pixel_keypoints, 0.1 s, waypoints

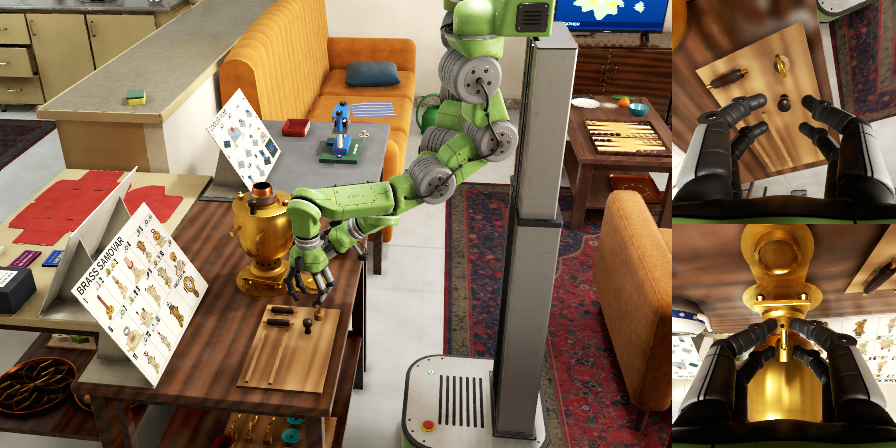R -65 79 1902, -75 43 51, -30 47 -83, 13, tips 19 -14 147, 18 14 147, -18 16 147, -18 -16 147. L -66 180 1728, 2 87 49, 86 23 -45, 38, tips 18 27 147, 18 -27 147, -18 -27 147, -18 27 147. Base. Camera 1111, -2 -87 -49

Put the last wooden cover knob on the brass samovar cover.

R508513500479536502474547498i500501500m500477490r500521491 L472546501484611501464602501t500500500i500500500m500500500r500500500 B500500500
